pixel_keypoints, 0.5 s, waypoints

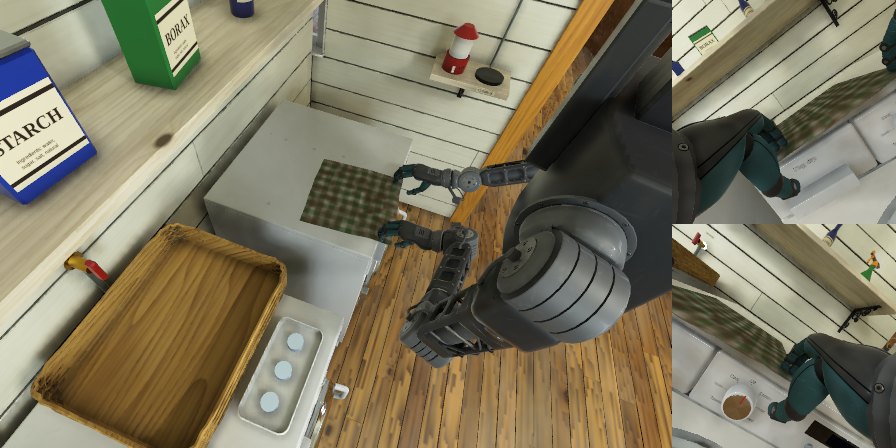R 240 -134 1202, -58 32 75, -74 -59 -32, 55, tips 16 15 124, 21 85 125, 4 85 125, -13 78 121. L 172 46 1062, -58 32 75, 74 59 32, 55, tips 15 -14 124, 21 -83 125, 4 -83 125, -13 -78 122. Base. Camera 860, 9 -59 -80

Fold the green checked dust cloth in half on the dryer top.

R593420497572450496560434499t499501500i500493500m500502500r500497500 L581501498559527496546511500t500493500i500509500m500509500r500510500 B500500500
